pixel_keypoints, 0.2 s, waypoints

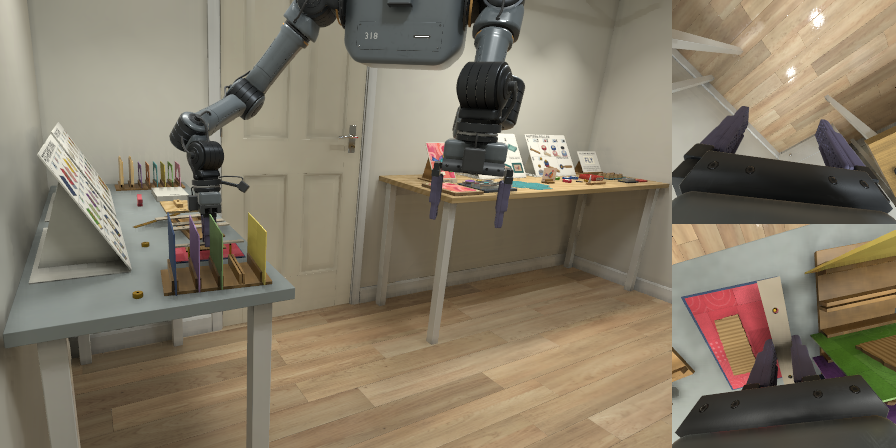R -312 41 1091, 1 99 15, 41 13 -90, 23. L 218 -15 741, -6 96 27, 95 14 -28, 94. Base. Camera 397, 6 -96 -27

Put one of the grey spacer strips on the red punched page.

R371458503373528493374531512 L638378500 B500500500
